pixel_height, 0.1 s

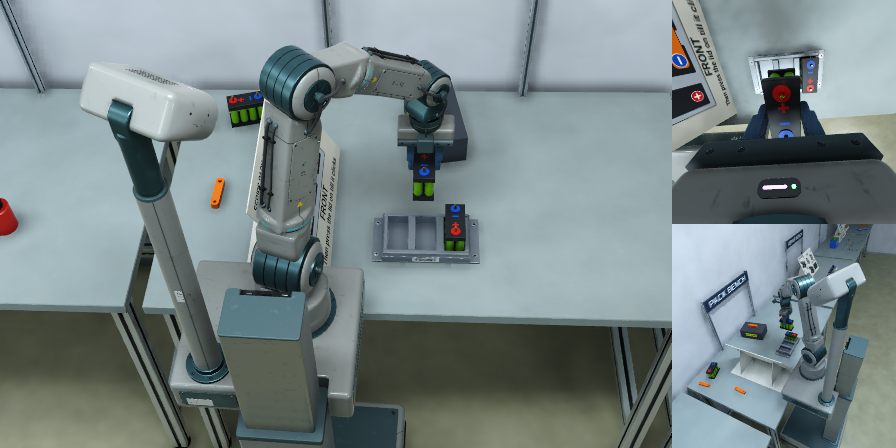R 109 1391 1248, 0 100 0, 100 0 -6, 44. Base. Camera 1660, -4 79 62, 100 5 0

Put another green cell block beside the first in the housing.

R428178221499500500486 B500500500
